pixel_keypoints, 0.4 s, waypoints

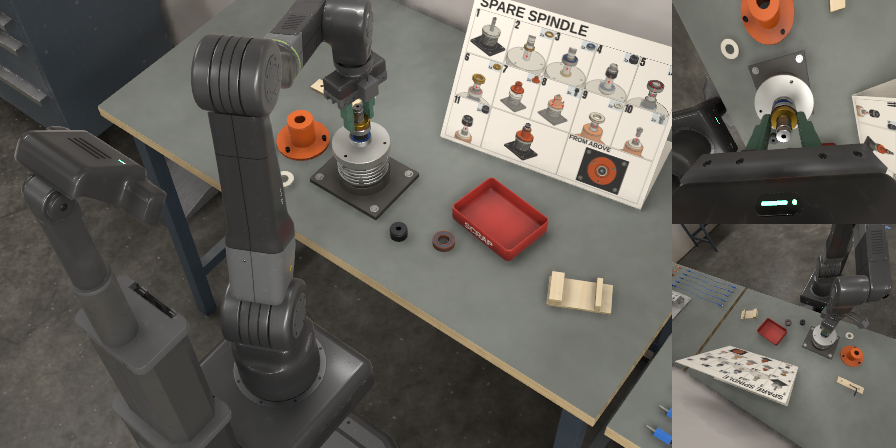R 42 -197 1653, 9 62 78, 75 -55 36, 37. Base. Camera 1349, -9 -62 -78

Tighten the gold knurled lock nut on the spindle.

R517268500509342507534340493 B500500500
